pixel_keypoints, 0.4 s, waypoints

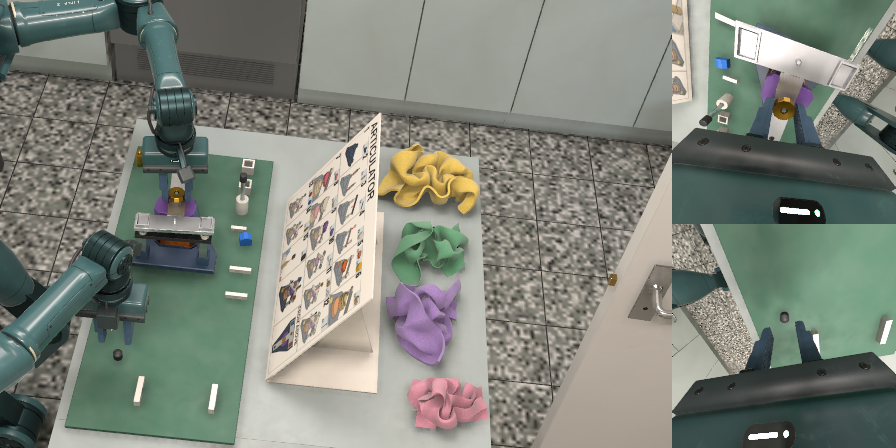R -366 184 1757, -10 66 74, 99 10 4, 32. L -285 -56 1896, -10 65 75, -99 0 -13, 29. Base. Camera 1543, 10 -66 -75

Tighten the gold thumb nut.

R276598500 L341381500335452501348451499 B500500500
